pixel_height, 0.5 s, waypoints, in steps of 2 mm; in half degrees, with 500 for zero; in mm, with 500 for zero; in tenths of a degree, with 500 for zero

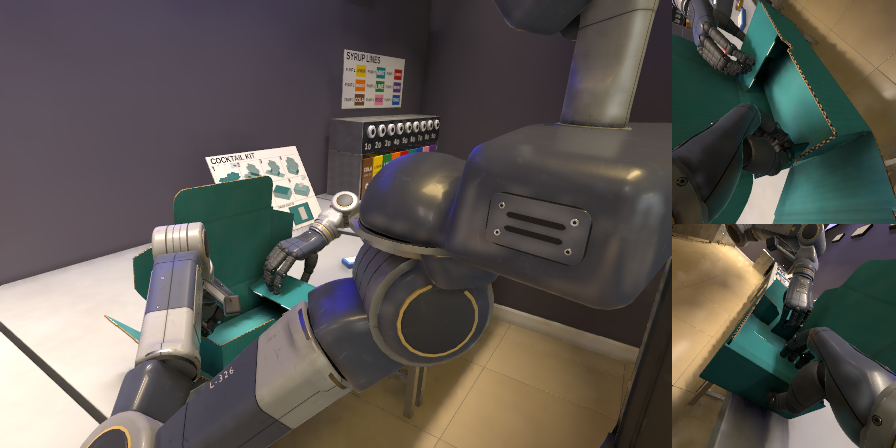R -88 423 828, -32 91 -26, -60 -40 -69, 57, tips 15 10 124, 21 81 125, 3 83 125, -12 76 122, -28 77 109. L -230 437 670, -41 91 8, -49 -14 -86, 0, tips 15 -38 124, 21 -51 126, 4 -50 125, -12 -47 120, -28 -49 110. Base. Camera 1368, 1 31 95, 100 -4 0

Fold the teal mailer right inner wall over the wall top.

R286290470493500507485t500509499i500496500m500496500r500499500l500500500 L200335462499501499500t505466482i497522489m501503499r500502499l500500500 B500500500
